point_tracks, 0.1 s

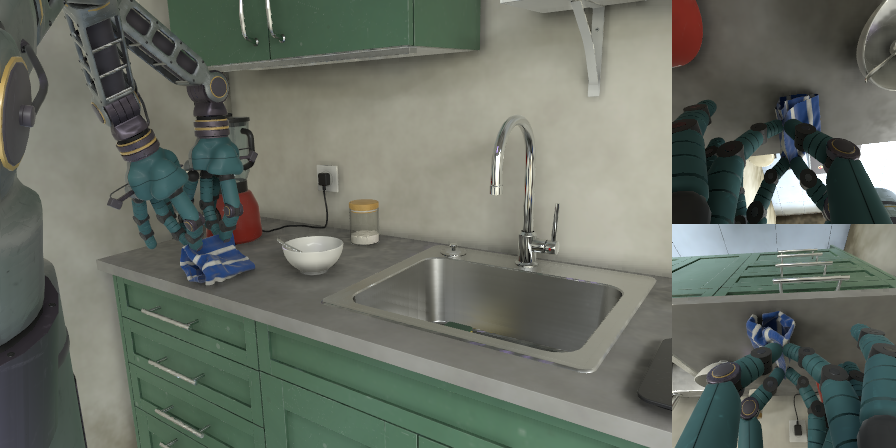R -350 35 1311, 30 81 50, -75 -12 65, 0, tips 0 -18 233, 37 123 232, 0 9 236, -37 123 232. L -288 15 1382, 4 97 23, 68 14 -72, 0, tips 0 15 232, 37 -124 233, 0 -12 235, -37 -125 232. Camera 1332, -4 -97 -23
0: (165.2, 195.6, 1.251)
1: (190.5, 238.3, 1.305)
2: (185.7, 237.1, 1.318)
3: (0.000, -0.018, 0.233)
4: (0.037, 0.123, 0.232)
5: (0.000, 0.009, 0.236)
6: (-0.037, 0.123, 0.232)
10: (216.0, 181.7, 1.354)
11: (222.5, 229.6, 1.375)
12: (218.3, 228.4, 1.389)
13: (0.000, 0.015, 0.232)
14: (0.037, -0.124, 0.233)
15: (0.000, -0.012, 0.235)
16: (-0.037, -0.125, 0.232)

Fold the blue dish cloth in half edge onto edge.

0: (160.6, 204.0, 1.269)
1: (185.8, 245.6, 1.323)
2: (180.9, 244.3, 1.337)
3: (0.000, 0.000, 0.225)
4: (0.037, 0.124, 0.233)
5: (0.000, -0.018, 0.223)
6: (-0.037, 0.124, 0.232)
10: (210.8, 189.6, 1.373)
11: (217.5, 236.6, 1.394)
12: (213.4, 235.3, 1.408)
13: (0.000, -0.007, 0.221)
15: (0.000, 0.023, 0.217)
16: (-0.037, -0.124, 0.232)
